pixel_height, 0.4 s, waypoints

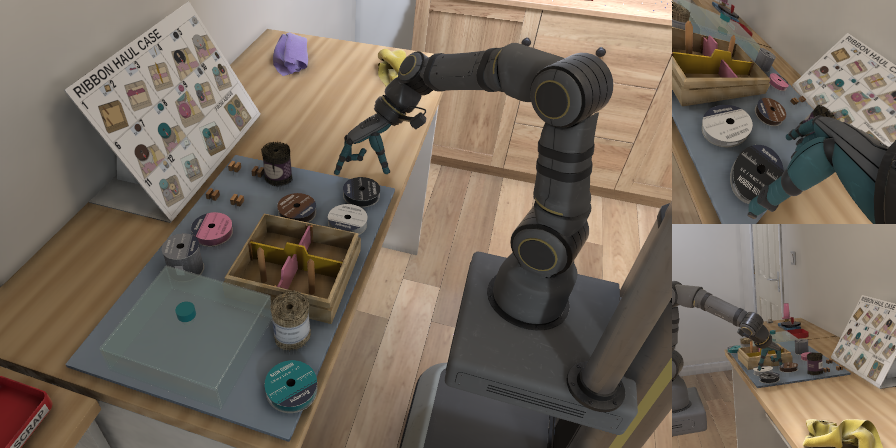R 52 681 904, 1 98 -21, -100 0 -2, 60, tips 13 -10 103, 13 89 104, 5 36 62. Base. Camera 749, 0 67 74, 100 0 0

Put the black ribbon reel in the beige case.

R360185032500500500501t501500500i500500500m500500500 B500500500
